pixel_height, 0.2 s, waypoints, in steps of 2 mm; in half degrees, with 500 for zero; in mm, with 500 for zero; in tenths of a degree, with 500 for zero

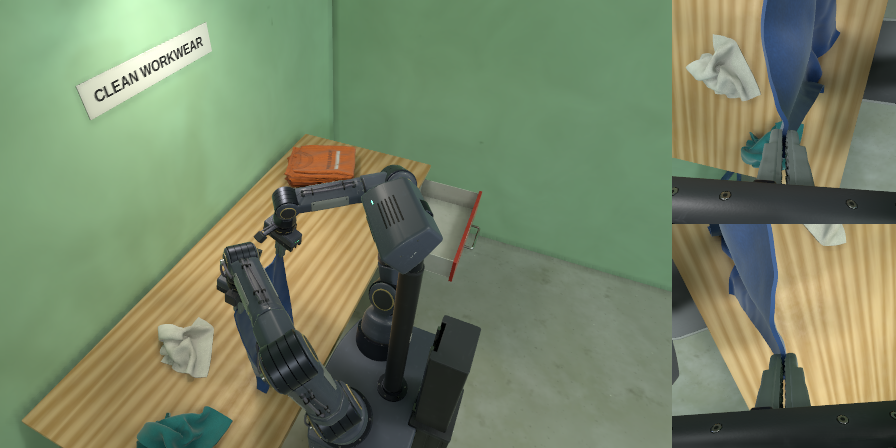R -177 969 924, -17 98 12, -77 -21 60, 2. L -270 970 718, -19 98 9, 89 21 -41, 3. Base. Camera 2184, 0 68 73, 100 1 0

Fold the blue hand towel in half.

R279240630503489505498 L236296630502500505502 B500500500
